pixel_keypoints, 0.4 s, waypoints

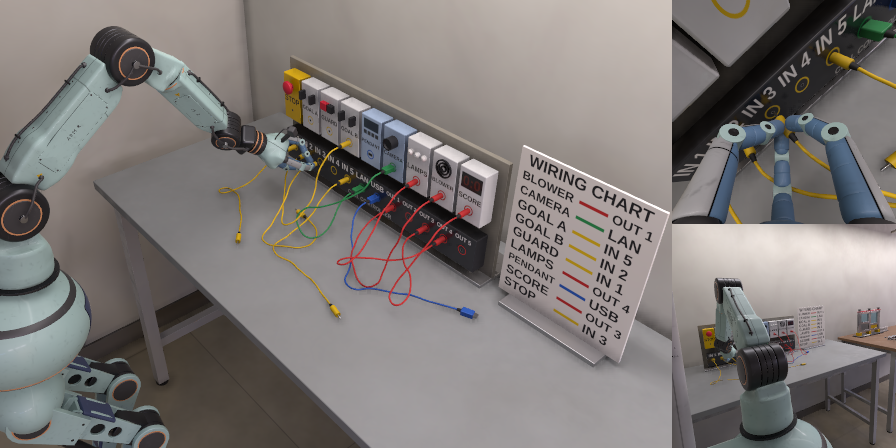R -74 -160 1853, 78 27 57, -26 96 -10, 6, tips 0 -8 143, 12 3 145, -11 3 145. Base. Camera 1044, -1 -81 -59

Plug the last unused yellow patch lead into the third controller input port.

R435386503473404502471413503t500501499i491498496m509498496
